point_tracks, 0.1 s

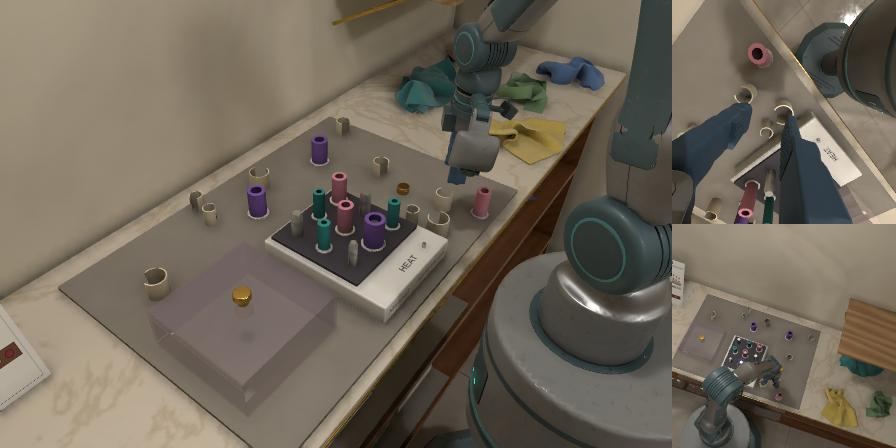R 227 -90 1003, -3 77 63, -9 63 -77, 41. Camera 727, 1 -76 -65
0: (468.1, 117.5, 0.927)
1: (454.3, 166.0, 1.027)
2: (457.2, 184.2, 0.980)

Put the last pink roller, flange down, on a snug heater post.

0: (489.4, 120.9, 0.957)
1: (474.7, 167.0, 1.058)
2: (478.9, 185.1, 1.011)
